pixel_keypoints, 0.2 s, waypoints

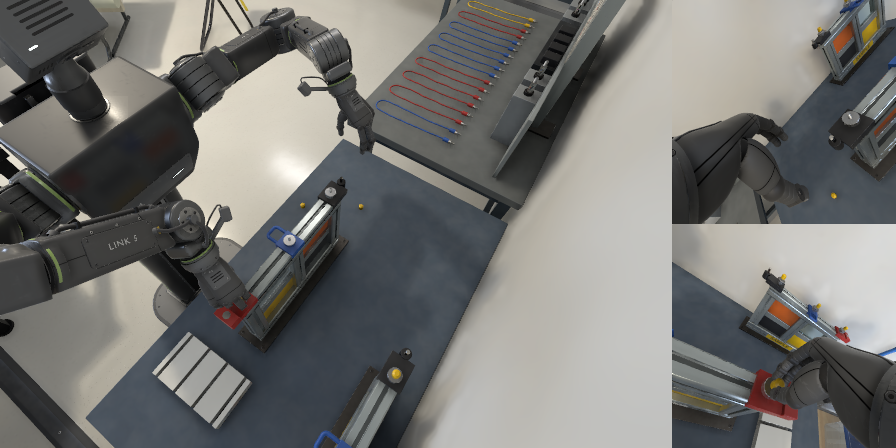R -193 139 698, -4 47 88, 65 68 -34, 7, tips 12 28 105, 20 48 106, 6 48 106, -9 36 47, -18 35 44. L 40 -199 843, -3 51 86, -72 -60 34, 62, tips 13 -2 104, 20 -76 105, 5 -77 105, -8 -33 56, -18 -33 50. Base. Camera 965, 2 -51 -86

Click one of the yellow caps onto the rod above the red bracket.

R387571496397594498407612495t500499500i500501500m500501500r500500500l501500500 L519313501507365495524383506t500484500i500515500m500514500r500500500l500500500 B500499499
